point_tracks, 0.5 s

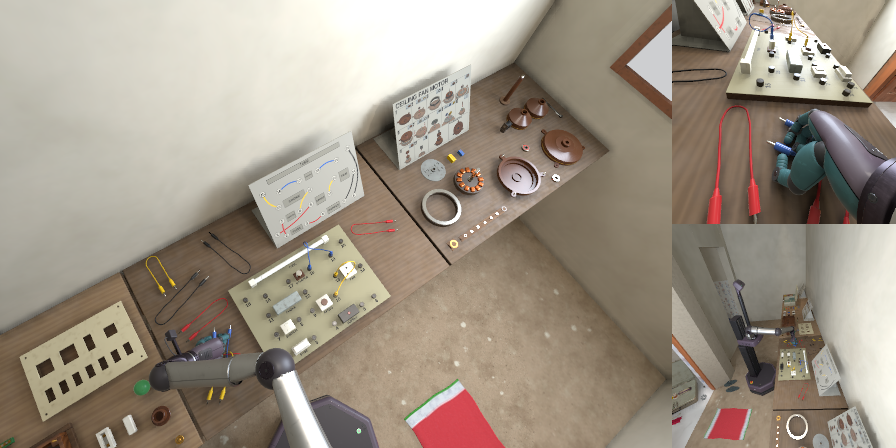R -414 385 1244, -18 -5 98, 97 -17 17, 8, tips 18 31 106, 18 64 107, 6 44 74, -10 40 66, -21 39 59. Base. Camera 1323, 9 -40 -91
0: (208.5, 348.9, 1.126)
1: (209.8, 336.3, 1.241)
2: (218.3, 334.5, 1.246)
3: (0.018, 0.031, 0.106)
4: (0.018, 0.064, 0.107)
5: (0.006, 0.044, 0.074)
6: (-0.010, 0.040, 0.066)
7: (-0.021, 0.039, 0.059)
base: (0.000, 0.000, 0.000)

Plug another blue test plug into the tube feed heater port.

0: (208.7, 349.0, 1.127)
1: (211.3, 336.1, 1.243)
2: (217.3, 334.8, 1.247)
3: (0.017, 0.036, 0.107)
4: (0.019, 0.056, 0.108)
6: (-0.010, 0.040, 0.065)
7: (-0.021, 0.040, 0.059)
